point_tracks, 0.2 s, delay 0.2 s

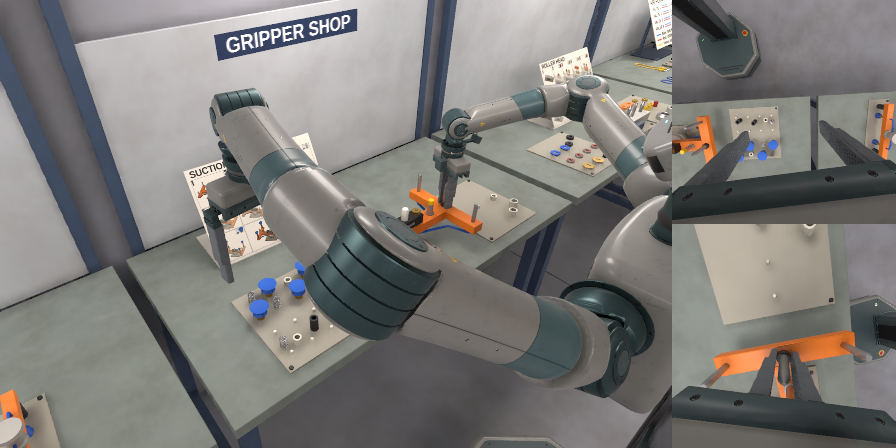R 340 -69 1400, 2 81 59, 33 55 -76, 25. L -132 55 792, 2 80 59, -73 42 -55, 128. Base. Camera 887, -2 -81 -59
0: (449.2, 166.9, 1.329)
1: (440.4, 197.1, 1.417)
2: (447.8, 204.6, 1.382)
10: (251.5, 197.3, 0.720)
11: (223.9, 274.6, 0.751)
12: (292.6, 236.2, 0.832)
base: (0.000, 0.000, 0.000)

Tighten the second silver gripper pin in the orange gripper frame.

0: (450.0, 163.0, 1.320)
1: (439.0, 192.8, 1.412)
2: (450.8, 202.0, 1.369)
10: (251.6, 197.3, 0.720)
11: (223.9, 274.6, 0.751)
12: (292.7, 236.3, 0.832)
